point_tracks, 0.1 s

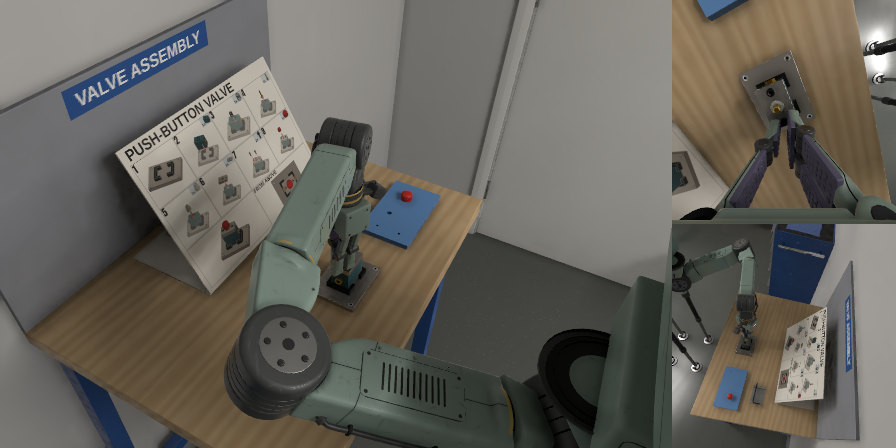R 7 65 955, -3 75 67, 61 54 -58, 8. Base. Camera 1628, 3 -74 -67
0: (341.1, 207.7, 0.875)
1: (333.9, 254.9, 0.963)
2: (343.5, 263.9, 0.947)
base: (0.000, 0.000, 0.000)

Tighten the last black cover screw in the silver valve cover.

0: (341.1, 207.8, 0.875)
1: (335.3, 256.2, 0.961)
2: (342.1, 262.8, 0.949)
